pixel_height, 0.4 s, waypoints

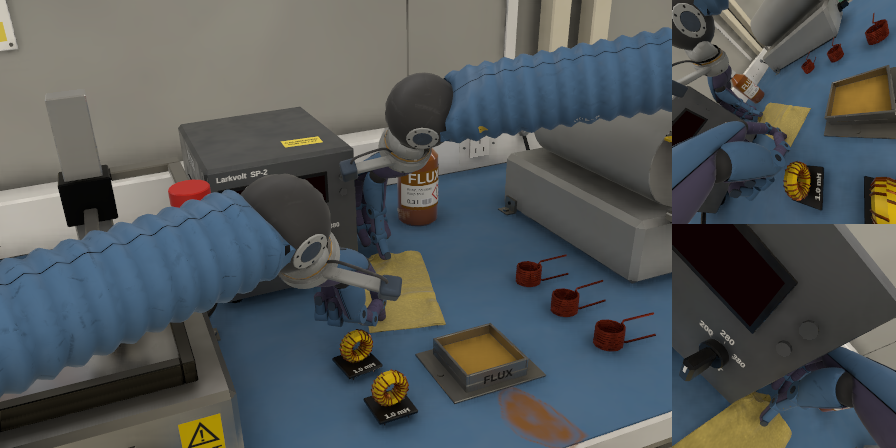R 36 432 846, 0 100 0, -39 0 92, 28, tips 15 20 145, 23 63 142, 6 63 142, -10 64 137. L -9 455 630, 2 100 5, -33 5 -94, 0, tips 35 -90 107, 30 -118 142, 6 -31 68, -9 -29 62. Camera 463, -2 43 90, 100 5 0

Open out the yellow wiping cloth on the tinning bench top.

R380226054500500500501t500500500i500500500m500500500r500500500 L348350006498500501500t500500500i500506503m500501500r500500500
